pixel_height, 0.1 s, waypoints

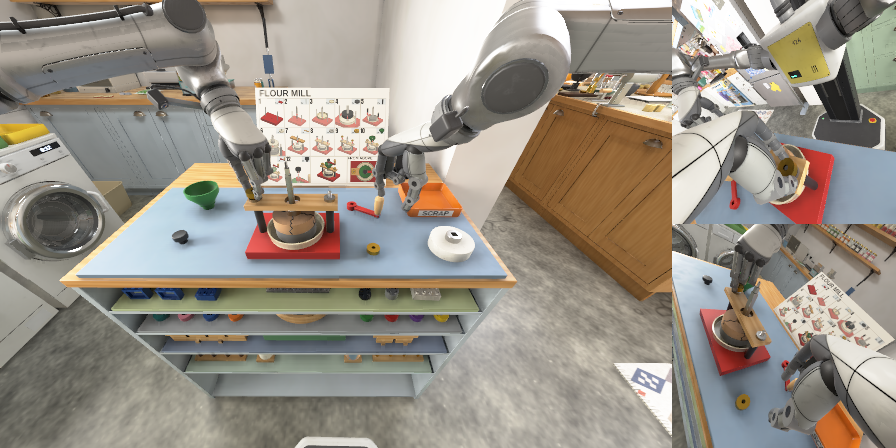R 107 227 357, 0 100 0, -56 0 83, 27, tips 14 20 134, 16 81 136, 7 47 80, -11 43 71. L -169 234 395, 0 100 0, -74 0 67, 12, tips 15 -31 134, 17 -70 136, 7 -48 68, -11 -46 60. Camera 380, 0 63 77, 100 0 0

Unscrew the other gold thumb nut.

R392196153500500500501t500500500i500500500m500500500r500500499 L251189146500470500488t501489497i502513496m500500500r500501501
